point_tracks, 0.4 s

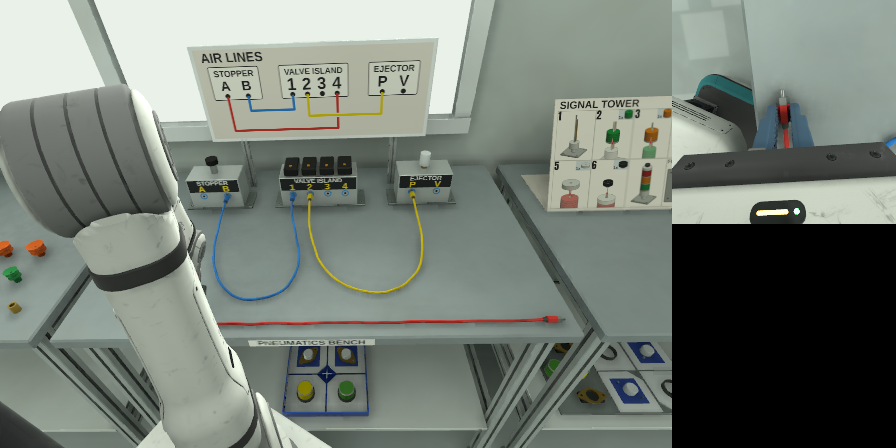R -326 204 762, -26 74 62, 1 -65 76, 14. Base. Camera 648, -4 -77 -64
0: (179.7, 283.9, 0.687)
1: (177.2, 326.7, 0.749)
2: (182.6, 313.1, 0.775)
base: (0.000, 0.000, 0.000)

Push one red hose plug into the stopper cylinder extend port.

0: (177.5, 279.0, 0.682)
1: (176.4, 319.3, 0.750)
2: (180.1, 311.2, 0.766)
